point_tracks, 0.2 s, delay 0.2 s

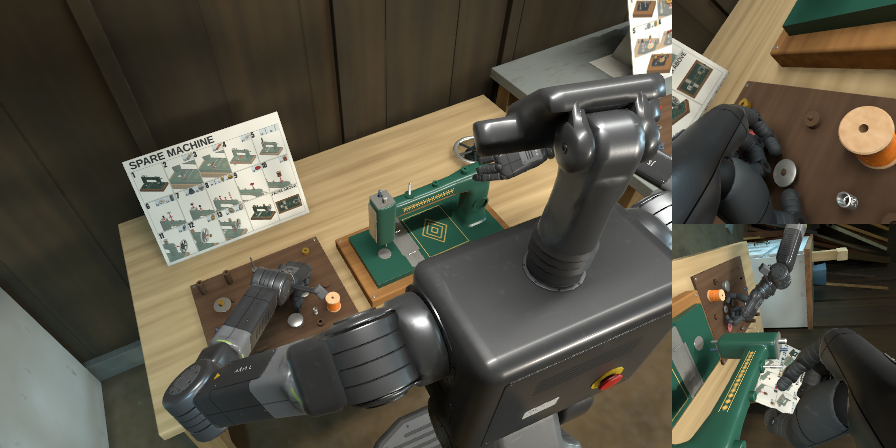R 321 -110 1072, -48 11 87, -79 37 -48, 10, tips 15 29 124, 15 64 125, 6 43 75, -10 40 66, -22 39 59. L -81 175 1237, 9 64 77, -23 76 -61, 22, tips 17 -21 107, 17 -72 108, 6 -43 74, -10 -40 66, -21 -39 59. Base. Camera 1036, -8 -66 -75
0: (526.9, 160.8, 0.968)
1: (486.2, 170.6, 1.080)
2: (477.4, 174.9, 1.065)
3: (0.015, 0.029, 0.124)
4: (0.015, 0.064, 0.125)
5: (0.006, 0.043, 0.075)
6: (-0.010, 0.040, 0.066)
7: (-0.022, 0.039, 0.059)
10: (295.6, 265.4, 1.145)
11: (300.6, 299.6, 1.224)
12: (305.0, 285.6, 1.249)
13: (0.017, -0.021, 0.107)
14: (0.017, -0.072, 0.108)
15: (0.006, -0.043, 0.074)
16: (-0.010, -0.040, 0.066)
17: (-0.021, -0.039, 0.059)
base: (0.000, 0.000, 0.000)

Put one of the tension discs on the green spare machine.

0: (526.9, 160.8, 0.968)
1: (486.2, 170.5, 1.080)
2: (477.3, 174.9, 1.065)
3: (0.015, 0.030, 0.124)
4: (0.015, 0.065, 0.126)
6: (-0.010, 0.040, 0.065)
10: (295.6, 265.4, 1.145)
11: (301.0, 298.4, 1.226)
12: (304.7, 286.6, 1.247)
13: (0.017, -0.026, 0.106)
14: (0.017, -0.067, 0.107)
15: (0.006, -0.043, 0.073)
16: (-0.010, -0.040, 0.064)
